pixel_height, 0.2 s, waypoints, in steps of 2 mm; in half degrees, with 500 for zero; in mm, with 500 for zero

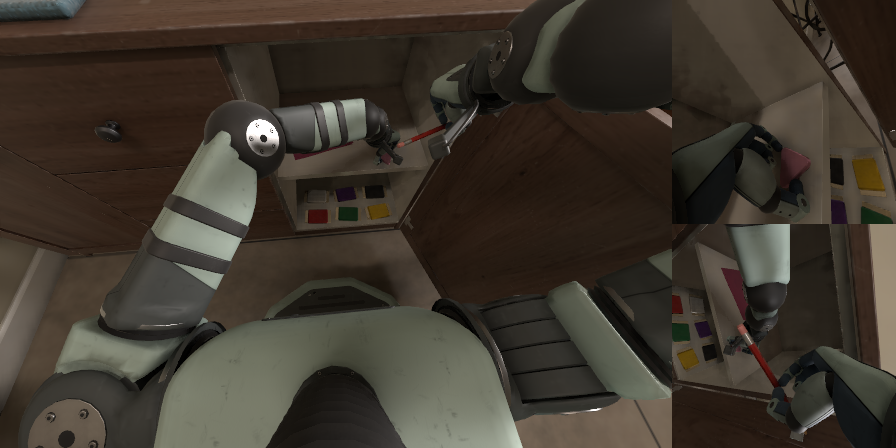R 184 267 305, 38 91 14, -35 0 94, 0, tips 15 30 91, 16 46 92, 5 37 56, -8 35 50. L 144 514 457, 0 100 0, -64 0 -77, 27, tips 13 -11 91, 13 -66 92, 5 -37 59, -8 -34 52. Camera 948, 0 91 42, 100 0 0

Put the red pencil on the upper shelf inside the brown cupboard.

R446124341500500500501t500503499i501497499m500500500r500500499 L384155219500499499508t500505503i499494503m500500503r500500503
